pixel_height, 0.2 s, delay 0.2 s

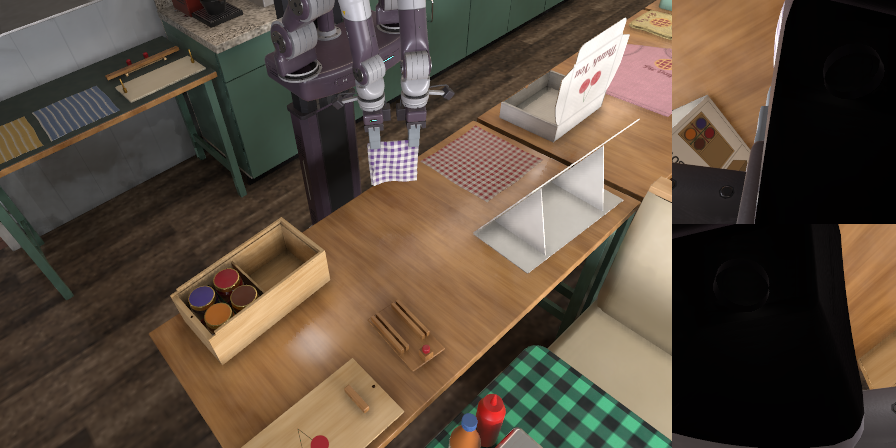R 20 840 1117, 2 100 0, 1 0 -100, 3. L 125 841 1116, -2 100 0, -1 0 100, 2. Base. Camera 1092, -7 71 70, 99 10 0

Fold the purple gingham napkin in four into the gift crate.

R366142267499473501499 L403134264501474499499 B500500500
